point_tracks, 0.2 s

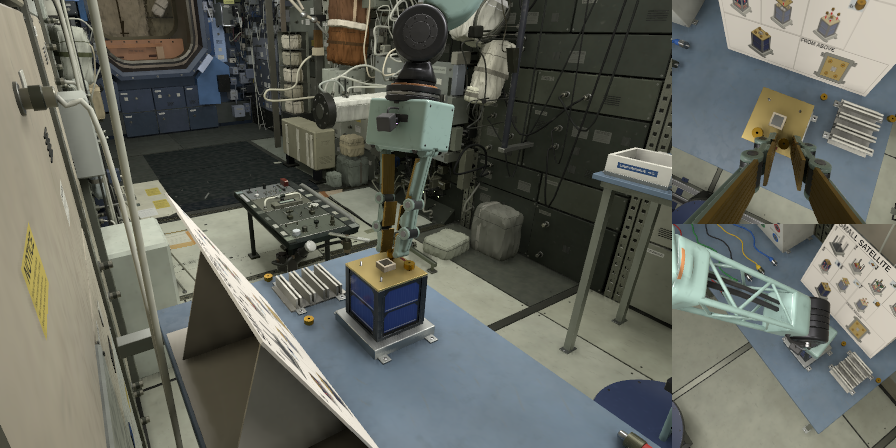R 102 30 778, -10 97 21, -69 -22 69, 25. Camera 1327, -1 -91 -42
0: (401.6, 172.5, 0.752)
1: (402.8, 243.2, 0.762)
2: (383.0, 237.0, 0.793)

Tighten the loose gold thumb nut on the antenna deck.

0: (401.6, 172.7, 0.753)
1: (404.8, 242.7, 0.770)
2: (380.9, 237.7, 0.788)
